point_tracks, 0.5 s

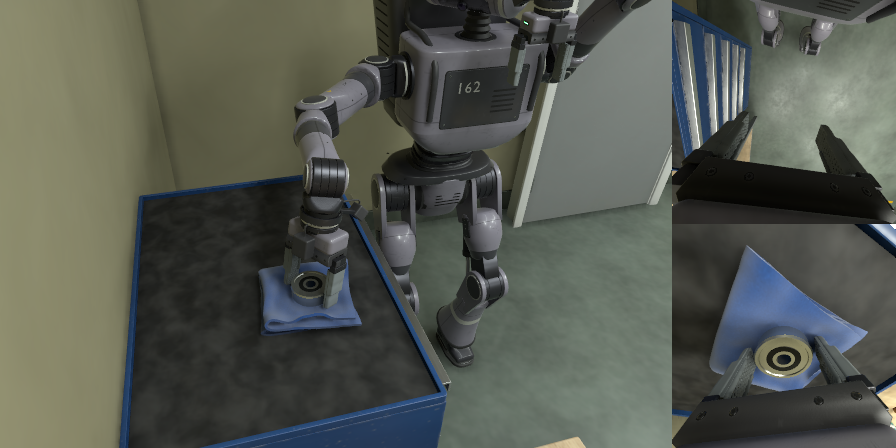R -45 111 923, -14 89 44, 77 38 -52, 82. L 409 -302 1073, 0 81 58, 97 -15 21, 94. Camera 1620, 0 -81 -58
0: (318.0, 226.0, 0.870)
1: (288.5, 274.0, 0.949)
2: (331.8, 299.6, 0.897)
10: (549.4, 13.6, 1.004)
11: (559.8, 72.6, 1.085)
12: (510.3, 77.5, 1.062)

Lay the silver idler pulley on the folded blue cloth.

0: (317.2, 200.8, 0.849)
1: (287.0, 252.7, 0.928)
2: (332.6, 277.6, 0.873)
